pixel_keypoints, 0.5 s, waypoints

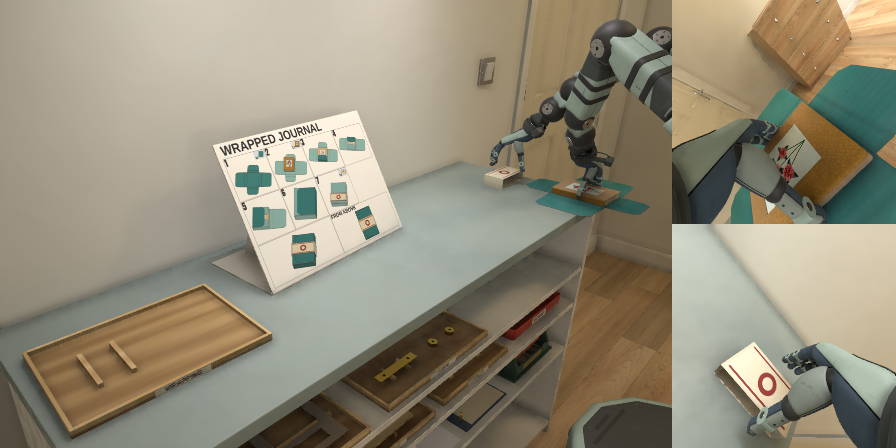R 507 -175 1594, -5 93 36, -76 -27 59, 80, tips 12 -7 104, 18 85 105, 4 86 105, -10 86 102. L 704 -92 1502, 0 91 41, -73 28 -63, 81, tips 13 17 99, 18 -96 101, 3 -96 102, -11 -96 99. Base. Camera 1397, 0 -91 -40

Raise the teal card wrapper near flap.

R714327528725386545688384515t500500500i500501500m500500500r500500500 L758387501741456500757443501t499480505i500515505m500506501r500503501 B500500500
